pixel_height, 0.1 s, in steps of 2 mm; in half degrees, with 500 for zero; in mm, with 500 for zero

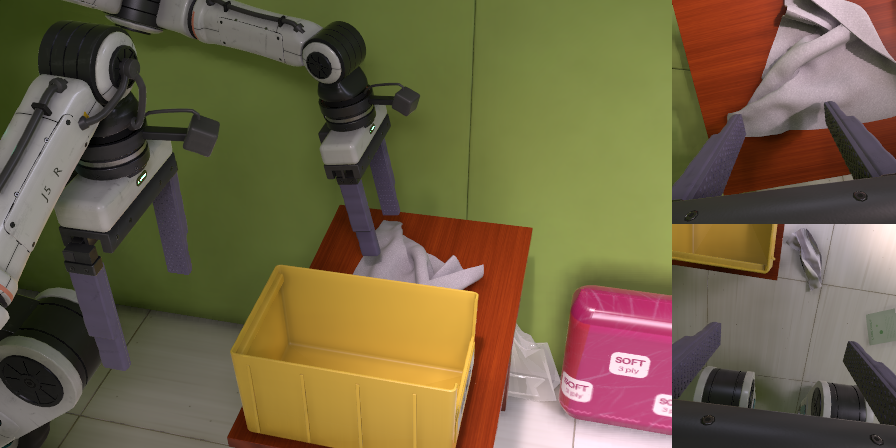R -213 554 634, 0 100 0, -28 0 -96, 128. L 20 711 959, 19 98 -5, -33 1 -94, 83. Camera 1107, -3 59 81, 100 6 0

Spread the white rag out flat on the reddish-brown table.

R148305276 L378229198499499497540
